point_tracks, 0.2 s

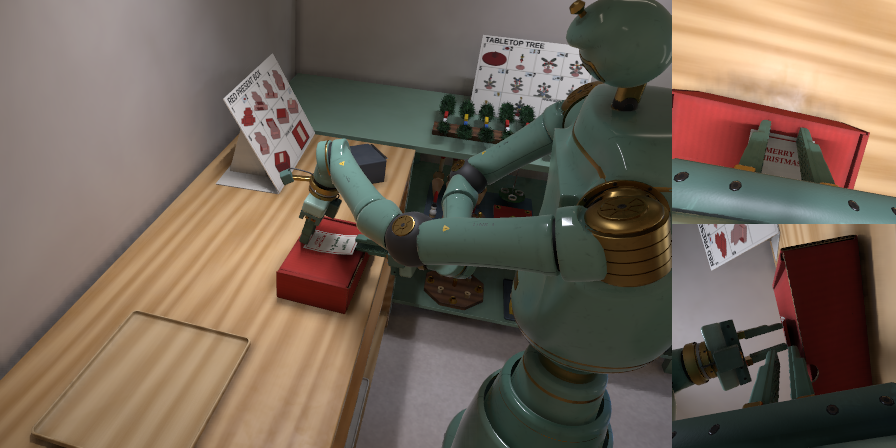R 58 43 1192, -90 -14 42, 11 85 52, 12. L -64 21 1222, -29 74 60, 29 -53 80, 32. Base. Camera 1597, 5 -82 -56
0: (412.8, 250.8, 1.142)
1: (360.6, 236.1, 1.183)
2: (361.8, 248.1, 1.200)
10: (321.6, 191.4, 1.149)
11: (310.6, 226.2, 1.242)
12: (303.1, 238.6, 1.201)
base: (0.000, 0.000, 0.000)

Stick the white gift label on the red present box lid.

0: (426.8, 253.2, 1.137)
1: (373.5, 240.3, 1.180)
2: (375.0, 252.3, 1.196)
10: (321.3, 192.5, 1.151)
11: (310.5, 227.2, 1.244)
12: (303.0, 239.5, 1.203)
